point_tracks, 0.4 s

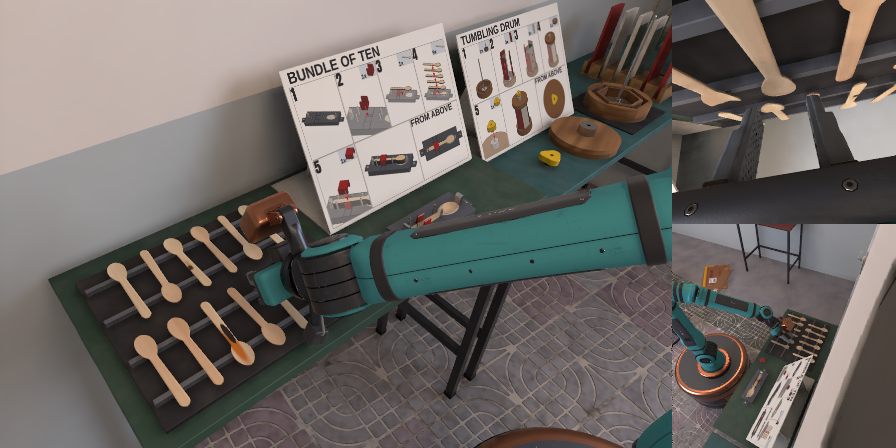R -110 75 789, -51 6 86, -78 39 -49, 37. Camera 618, 4 -75 -65
0: (299.7, 272.2, 0.686)
1: (280.5, 263.0, 0.803)
2: (250.1, 278.6, 0.775)

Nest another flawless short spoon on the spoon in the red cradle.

0: (297.2, 277.6, 0.700)
1: (278.7, 267.7, 0.817)
2: (248.8, 283.2, 0.790)
